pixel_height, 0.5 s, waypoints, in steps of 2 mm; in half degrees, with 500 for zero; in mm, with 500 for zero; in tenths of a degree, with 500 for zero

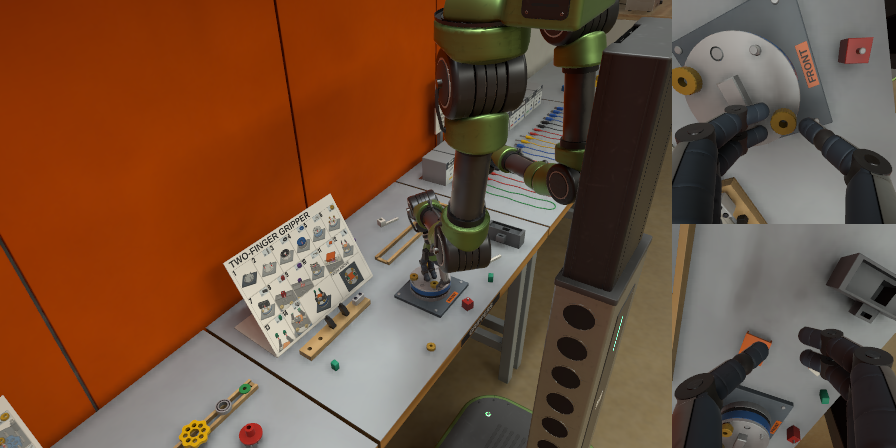R 332 961 1420, 0 100 0, 99 0 -16, 27, tips 0 -23 146, 12 21 146, -12 22 146. L 187 999 1151, -2 100 7, 40 7 -92, 27, tips 0 22 146, 12 -22 147, -12 -22 147. Base. Camera 1883, -6 56 83, 99 10 0

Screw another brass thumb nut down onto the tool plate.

R466214461500500500499t500501500i500500500m500500500 L434280441494358493499t500499499i500500500m500500500 B500500500
